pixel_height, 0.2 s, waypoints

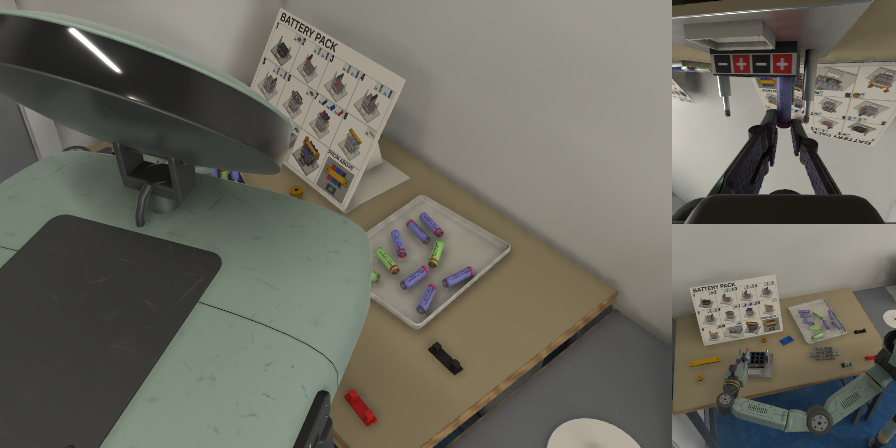R -269 823 1123, 97 8 24, -24 2 97, 17. Base. Camera 925, 0 67 75, 100 0 0

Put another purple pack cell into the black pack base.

R203159100500500500483
